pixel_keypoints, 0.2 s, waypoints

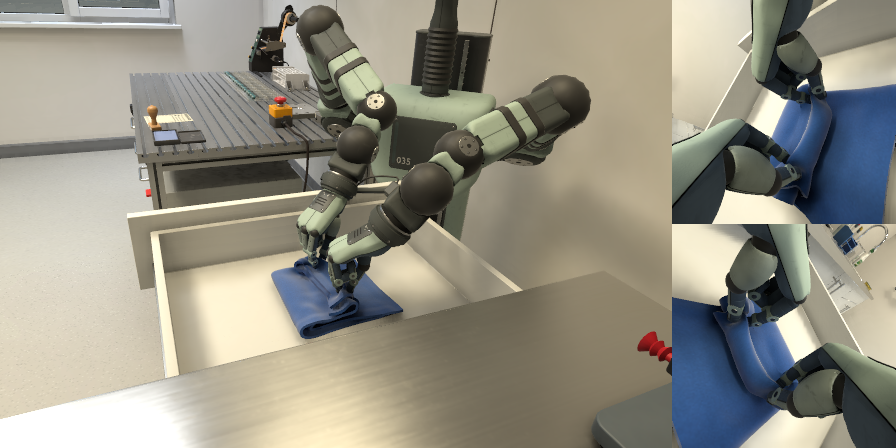R -26 61 785, -4 89 45, -68 31 -67, 0, tips 12 37 104, 13 51 105, 6 38 53, -8 36 47. L 18 97 713, -4 89 46, 100 6 -2, 0, tips 12 -36 104, 13 -51 105, 6 -38 53, -8 -36 47. Camera 1221, 4 -89 -45

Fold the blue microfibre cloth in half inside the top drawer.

R484439489t506535477i508465479m500500500r500500500 L515472488517579489504578489t506466477i508535477m500500500r500500500
